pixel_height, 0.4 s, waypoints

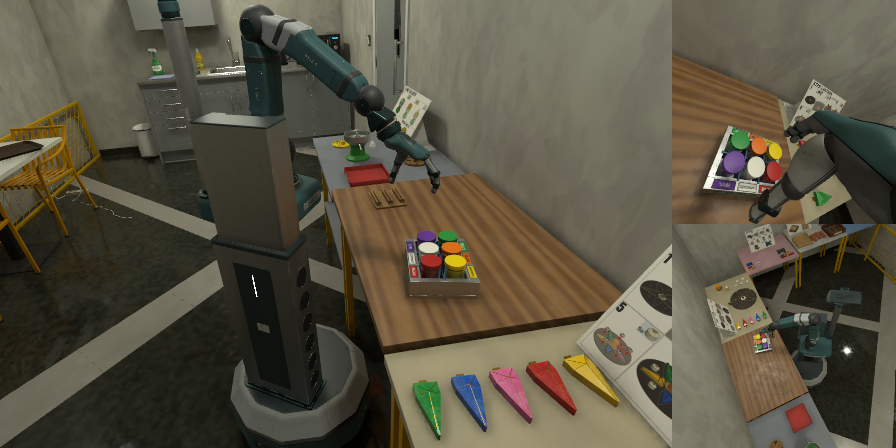R 176 426 932, 1 100 0, 87 -1 -50, 96, tips 15 -13 123, 22 106 124, 4 106 126. Base. Camera 691, -3 50 87, 100 6 0

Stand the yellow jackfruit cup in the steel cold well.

R411180270500498501500t500500501i500500500m500499500 B500500500
